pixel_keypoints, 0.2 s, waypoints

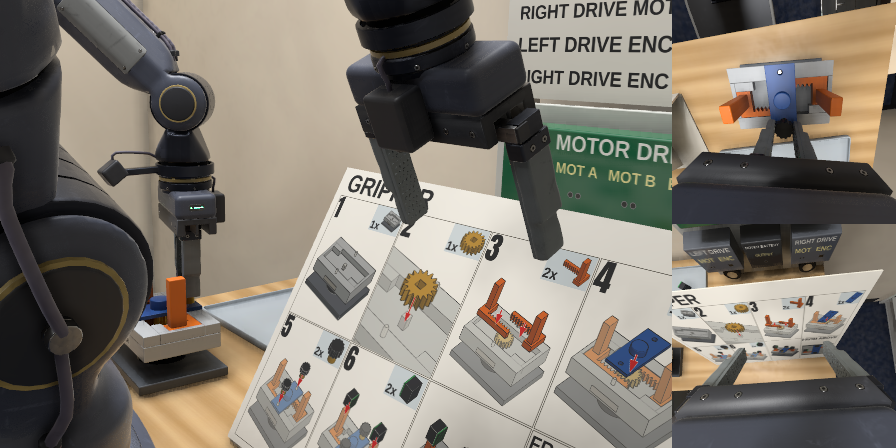R 93 -3 507, 32 83 46, 61 19 -77, 110. L -184 74 924, -2 98 22, -40 -20 89, 25. Base. Camera 379, 1 -98 -22

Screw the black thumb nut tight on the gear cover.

R587247500 L350445500347578506358596493 B500500500
